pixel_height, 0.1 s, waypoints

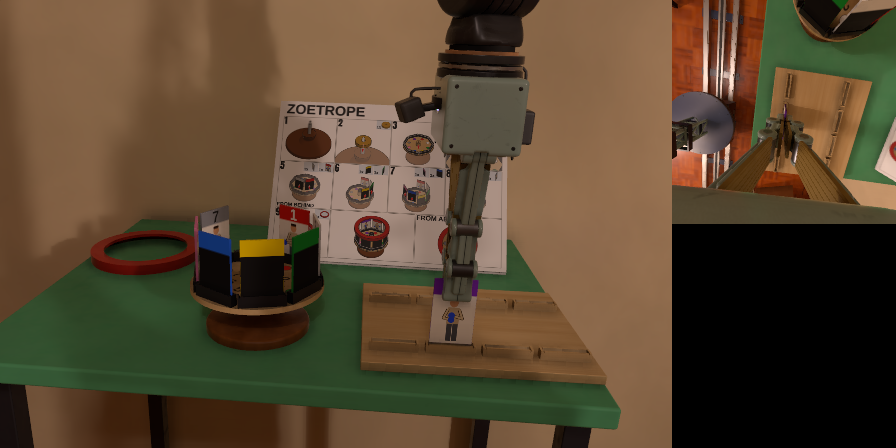R 154 270 645, 0 100 1, 5 -1 100, 1. Camera 377, 1 30 95, 100 -3 0

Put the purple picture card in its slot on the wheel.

R458250146500500500499
